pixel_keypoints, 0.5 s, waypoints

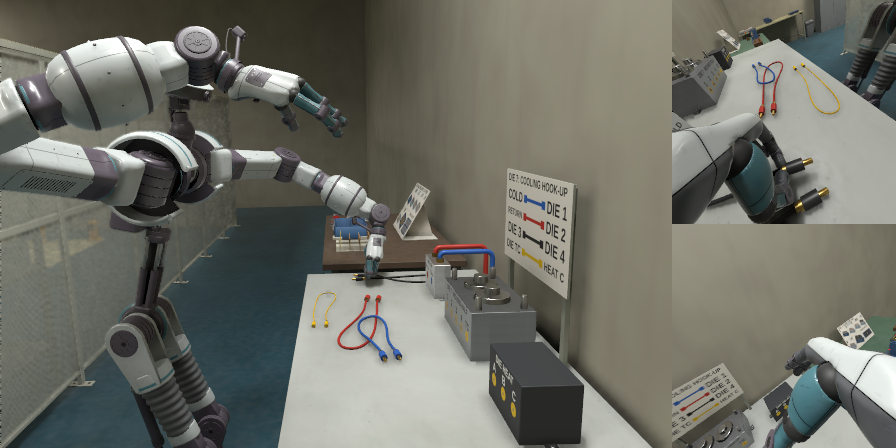R -43 -197 1013, 58 53 62, 67 12 -73, 119, tips 21 -14 152, 30 130 154, 6 130 155. L 123 209 2025, -19 94 29, -8 -31 95, 0, tips 24 -45 133, 28 -68 135, 9 -54 81. Base. Camera 619, -3 -98 -19

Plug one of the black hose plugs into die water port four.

R438286499t500500500 L543526452534568450536572451t504477486i505522485m500498498 B500500500
